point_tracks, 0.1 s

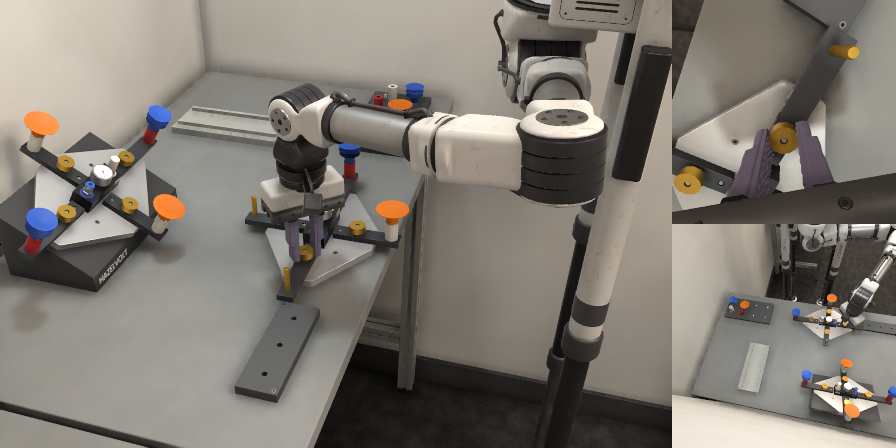R -46 38 1147, 1 83 56, -91 25 -34, 23. Base. Camera 1573, -1 -83 -56
0: (301.1, 179.0, 1.080)
1: (317.3, 244.6, 1.155)
2: (290.7, 252.0, 1.140)
base: (0.000, 0.000, 0.000)

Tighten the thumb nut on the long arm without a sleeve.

0: (301.6, 179.1, 1.079)
1: (310.9, 248.2, 1.147)
2: (297.4, 248.4, 1.147)
